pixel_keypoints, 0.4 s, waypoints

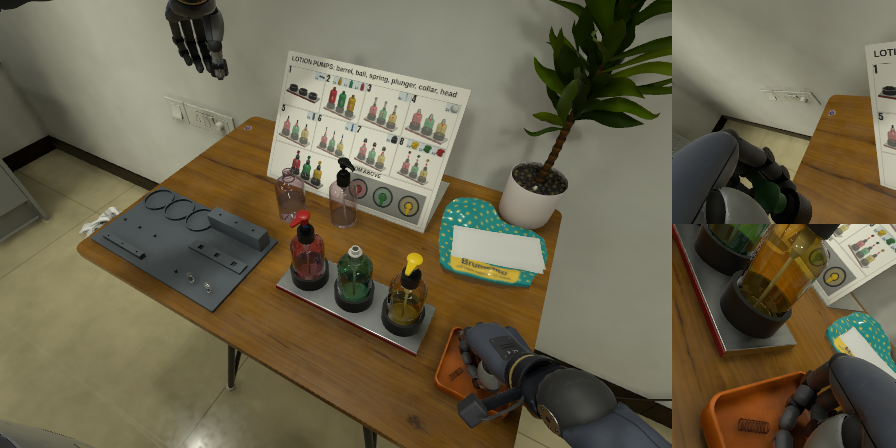R 216 231 605, -1 61 79, -18 -78 60, 0, tips 18 37 106, 19 54 107, 6 45 64, -10 42 57, -22 42 52. L -205 -271 639, 1 69 72, 39 66 -64, 21, tips 15 -28 124, 21 -66 125, 4 -62 125, -12 -59 122, -27 -62 109. Base. Camera 604, -1 -69 -72

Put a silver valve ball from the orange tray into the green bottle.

R660642446637701451630678457t500503498i501496498m500500500r500499500l500500500 L362147500382268507380259492t502482494i499515495m500504499r500500500 B500500500
